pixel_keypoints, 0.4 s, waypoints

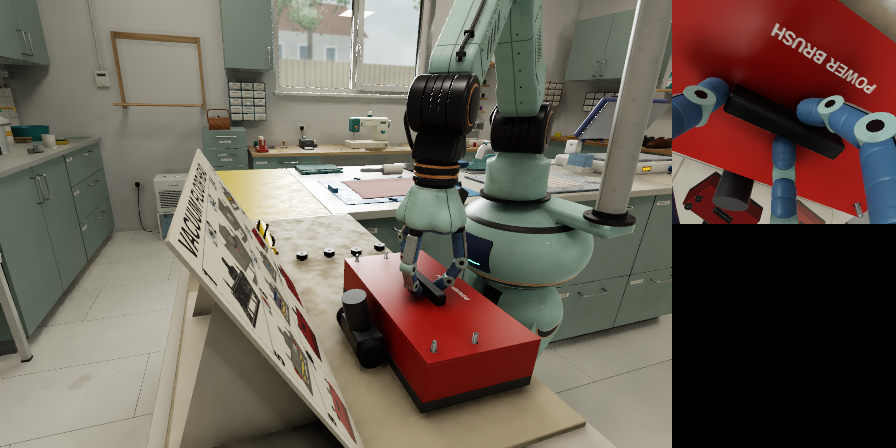R 131 86 531, -2 94 33, 30 32 -90, 43, tips 0 -50 147, 16 10 147, -17 10 146. Base. Camera 353, 2 -94 -33

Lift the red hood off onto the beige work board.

R594469500577574487594595514t500509499i491495496m511494496 B500500500
